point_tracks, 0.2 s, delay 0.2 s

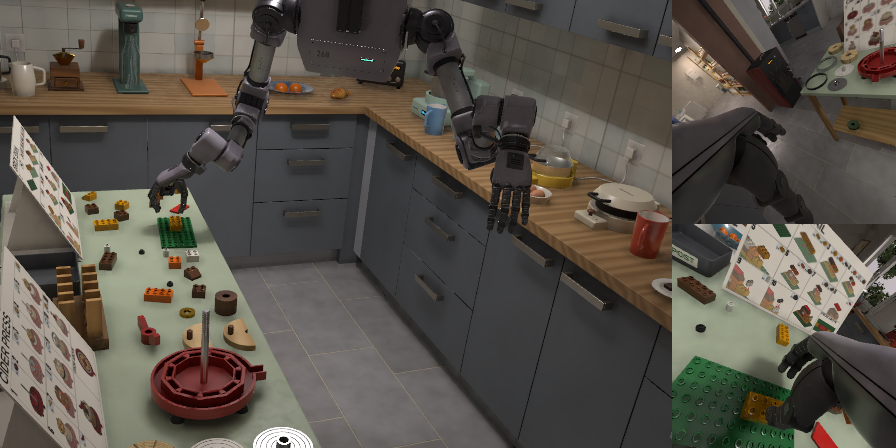R -475 -45 2037, -10 91 40, -99 -8 -8, 49, tips 15 15 124, 23 78 125, 5 79 125, -11 40 66, -27 37 59. L 334 -19 1503, -10 91 40, 18 -38 91, 96, tips 15 12 123, 26 -105 124, 5 -106 125, -16 -106 122, -40 -102 103. Base. Camera 1730, 10 -91 -40
0: (168.7, 167.3, 1.989)
1: (180.4, 208.0, 2.040)
2: (156.1, 206.1, 2.034)
3: (0.015, 0.015, 0.124)
4: (0.023, 0.078, 0.125)
5: (0.005, 0.079, 0.125)
6: (-0.011, 0.040, 0.066)
7: (-0.027, 0.037, 0.059)
10: (505.4, 160.1, 1.455)
11: (493.5, 204.4, 1.555)
12: (494.8, 224.7, 1.450)
13: (0.015, 0.012, 0.123)
14: (0.026, -0.105, 0.124)
15: (0.005, -0.106, 0.125)
16: (-0.016, -0.106, 0.122)
17: (-0.040, -0.102, 0.103)
base: (0.000, 0.000, 0.000)

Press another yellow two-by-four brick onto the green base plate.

0: (152.5, 164.3, 1.978)
1: (163.3, 206.7, 2.019)
2: (141.4, 201.9, 2.033)
3: (0.015, 0.014, 0.124)
4: (0.023, 0.078, 0.126)
5: (0.005, 0.078, 0.125)
6: (-0.012, 0.040, 0.065)
7: (-0.027, 0.038, 0.059)
10: (505.2, 160.2, 1.455)
11: (493.3, 204.4, 1.555)
12: (494.6, 224.8, 1.450)
